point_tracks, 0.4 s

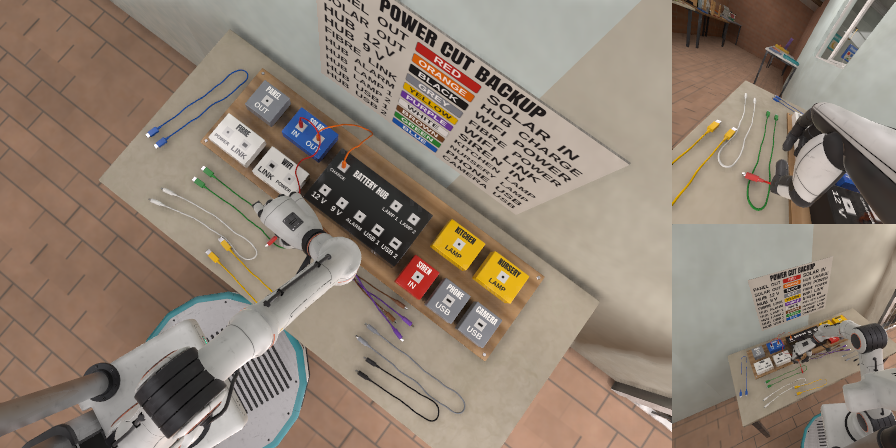R -160 5 1200, -25 6 97, -64 -76 -12, 8, tips 25 46 155, 25 88 157, 9 62 105, -14 57 94, -30 55 85. Base. Camera 1277, 0 -15 -99
0: (279.1, 222.2, 1.084)
1: (276.1, 229.1, 1.201)
2: (269.0, 221.0, 1.198)
3: (0.025, 0.046, 0.155)
4: (0.025, 0.088, 0.157)
5: (0.009, 0.062, 0.105)
6: (-0.014, 0.057, 0.094)
7: (-0.030, 0.055, 0.085)
base: (0.000, 0.000, 0.000)

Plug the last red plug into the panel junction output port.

0: (280.3, 225.9, 1.115)
1: (277.3, 243.6, 1.224)
2: (270.1, 236.0, 1.226)
3: (0.024, 0.046, 0.155)
